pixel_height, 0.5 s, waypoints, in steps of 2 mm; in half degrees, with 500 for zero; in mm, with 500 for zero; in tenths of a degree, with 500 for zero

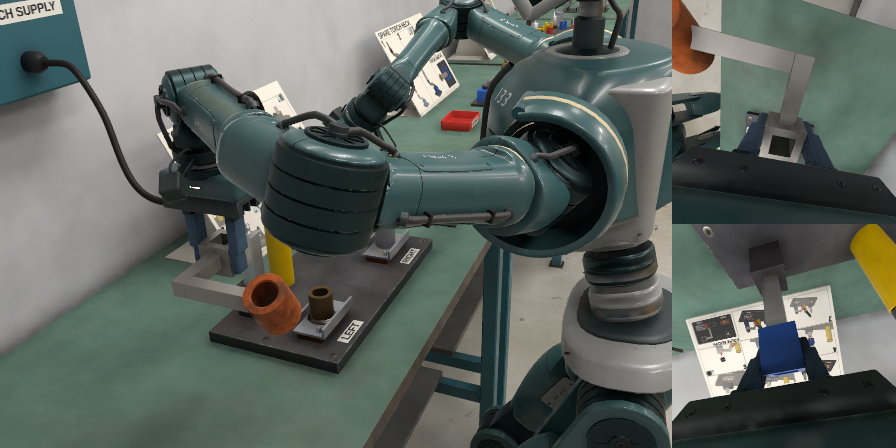R -62 416 1156, -63 71 31, -44 0 -90, 42. L -171 377 724, 0 100 0, -90 0 44, 45. Base. Camera 1460, -3 42 91, 100 7 0

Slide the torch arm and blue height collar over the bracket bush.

R318178508500500500490 L220257542499500500490 B500500500
